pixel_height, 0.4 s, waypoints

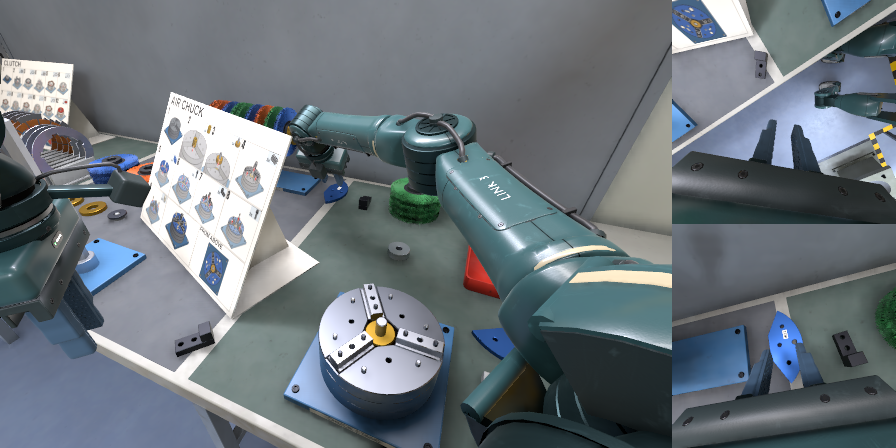R -10 353 719, 21 82 54, 92 2 -39, 32. L -248 257 188, 0 100 0, 37 0 -93, 22. Base. Head -37 34. Camera 408, 0 57 82, 100 0 0

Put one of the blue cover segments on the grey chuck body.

R335187017500500499544 L082330151 B500500500
